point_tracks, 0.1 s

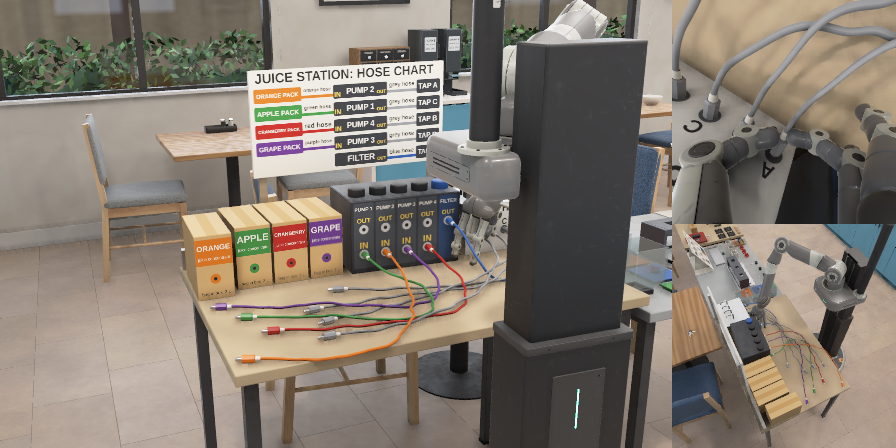R 418 41 2082, 9 81 58, -66 48 -58, 7, tips 0 -17 159, 30 95 176, 0 13 161, -30 95 176. Base. Camera 1508, -2 -96 -29
0: (483.1, 202.4, 2.013)
1: (484.4, 235.1, 2.090)
2: (479.3, 239.7, 2.074)
3: (0.000, -0.017, 0.159)
4: (0.030, 0.095, 0.176)
5: (0.000, 0.013, 0.161)
6: (-0.030, 0.095, 0.176)
base: (0.000, 0.000, 0.000)

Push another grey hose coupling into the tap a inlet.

0: (480.2, 200.8, 2.010)
1: (480.5, 234.0, 2.086)
2: (476.7, 237.5, 2.074)
3: (0.000, 0.001, 0.147)
5: (0.000, -0.015, 0.142)
6: (-0.030, 0.094, 0.176)
base: (0.000, 0.000, -0.001)
